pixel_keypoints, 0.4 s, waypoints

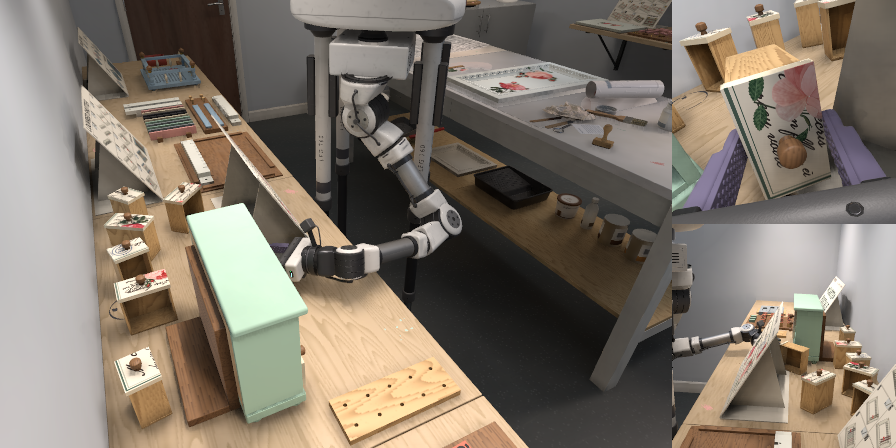R -180 76 1087, -94 -4 34, 31 -53 79, 58. Base. Camera 718, 0 -83 -55

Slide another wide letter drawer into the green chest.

R475552496421560500434535493
